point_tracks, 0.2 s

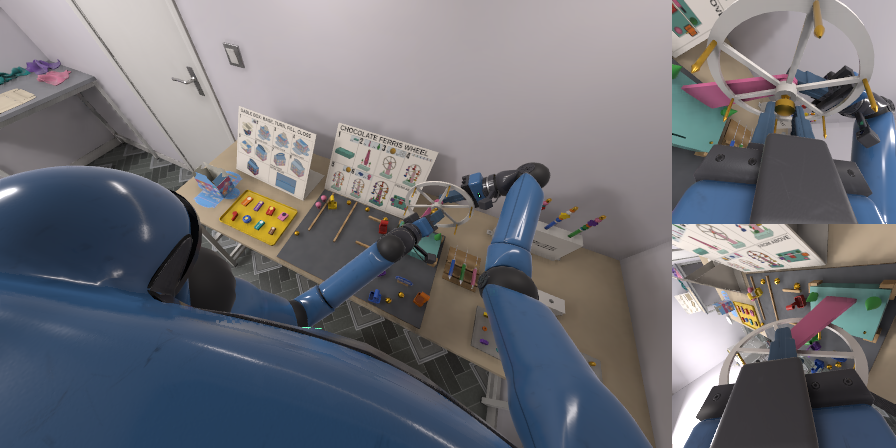R 357 -84 745, -66 16 73, 63 65 42, 0. L 316 -23 716, 76 -40 51, 41 -31 -86, 27. Base. Camera 823, 0 -55 -84
0: (483.8, 187.6, 0.656)
1: (441.1, 195.6, 0.740)
2: (443.7, 199.8, 0.749)
10: (411.8, 231.4, 0.655)
11: (439.7, 213.2, 0.696)
12: (428.2, 218.0, 0.736)
base: (0.000, 0.000, 0.000)

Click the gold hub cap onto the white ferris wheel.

10: (412.0, 230.1, 0.657)
11: (439.0, 212.3, 0.701)
12: (429.2, 216.5, 0.735)
